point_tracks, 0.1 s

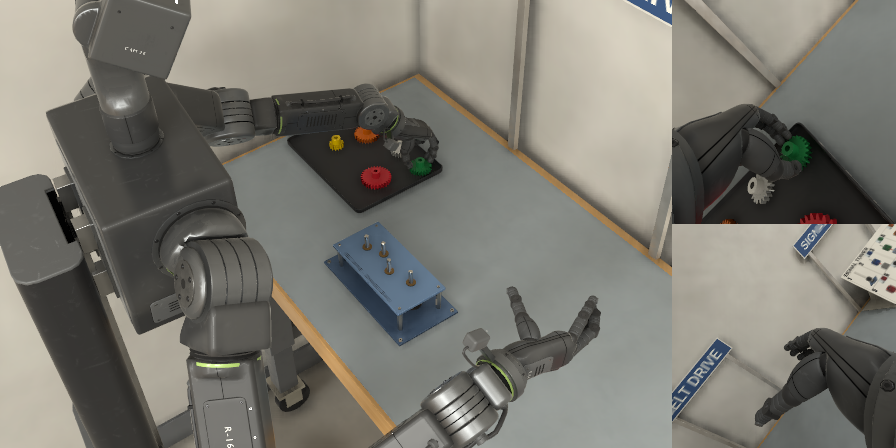R 273 95 1147, 20 -71 68, 98 14 -15, 81, tips 13 -10 103, 18 89 104, 3 89 105, -11 90 102, -24 88 86. L 174 -134 1899, 11 70 71, -90 38 -23, 31, tips 13 -17 105, 20 -61 106, 5 -61 105, -8 -34 56, -18 -33 50. Base. Camera 1275, -8 -71 -70
0: (547.0, 376.8, 1.065)
1: (510.9, 292.6, 1.154)
2: (591.8, 304.5, 1.139)
3: (0.013, -0.010, 0.103)
4: (0.018, 0.089, 0.104)
5: (0.003, 0.089, 0.105)
6: (-0.011, 0.090, 0.102)
7: (-0.024, 0.088, 0.086)
10: (415.4, 114.0, 1.814)
11: (407.5, 163.4, 1.893)
12: (429.1, 154.5, 1.904)
13: (0.013, -0.017, 0.105)
14: (0.020, -0.061, 0.106)
15: (0.005, -0.061, 0.105)
16: (-0.008, -0.034, 0.056)
17: (-0.018, -0.033, 0.050)
base: (0.000, 0.000, 0.000)

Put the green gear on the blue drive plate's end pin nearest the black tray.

0: (547.2, 376.8, 1.066)
1: (511.0, 292.6, 1.154)
2: (591.9, 304.5, 1.139)
10: (415.5, 114.1, 1.814)
11: (408.1, 163.2, 1.893)
12: (428.7, 154.7, 1.904)
13: (0.013, -0.020, 0.105)
14: (0.020, -0.059, 0.106)
15: (0.005, -0.058, 0.105)
16: (-0.008, -0.034, 0.055)
